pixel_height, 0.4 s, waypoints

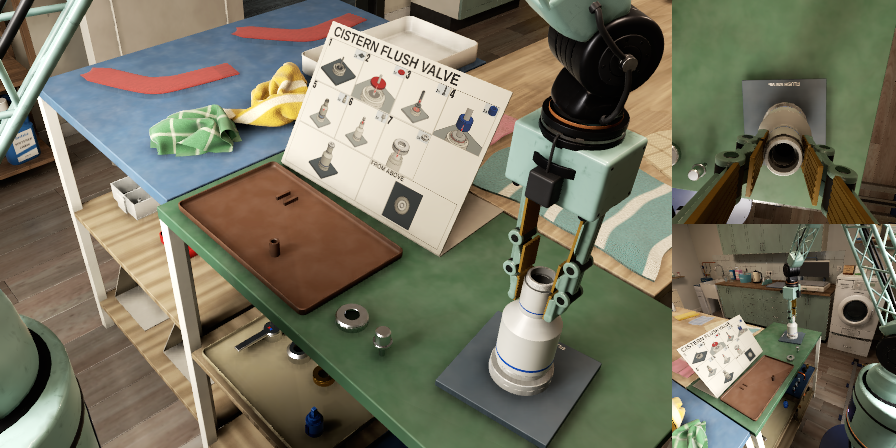R 263 620 659, -1 100 1, 66 1 -75, 42. Camera 793, 0 61 79, 100 0 0

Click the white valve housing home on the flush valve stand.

R536300155500500500491
